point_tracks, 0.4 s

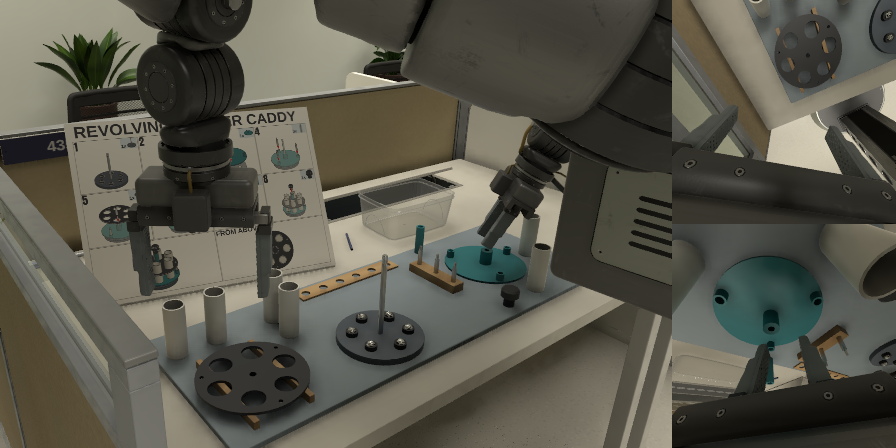R 271 20 1100, -46 80 38, -6 39 -92, 38. L -137 61 643, -2 92 39, 100 2 1, 110. Base. Camera 1268, 3 -92 -39
0: (525.3, 178.8, 1.055)
1: (483.8, 228.0, 1.126)
2: (489.0, 241.2, 1.073)
10: (196.7, 172.5, 0.596)
11: (266.5, 282.8, 0.644)
12: (141.8, 280.5, 0.642)
base: (0.000, 0.000, 0.000)

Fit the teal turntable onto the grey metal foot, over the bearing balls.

0: (528.6, 183.1, 1.069)
1: (485.8, 229.8, 1.143)
2: (490.9, 244.0, 1.086)
10: (196.0, 172.9, 0.596)
11: (265.8, 283.1, 0.644)
12: (141.2, 280.9, 0.642)
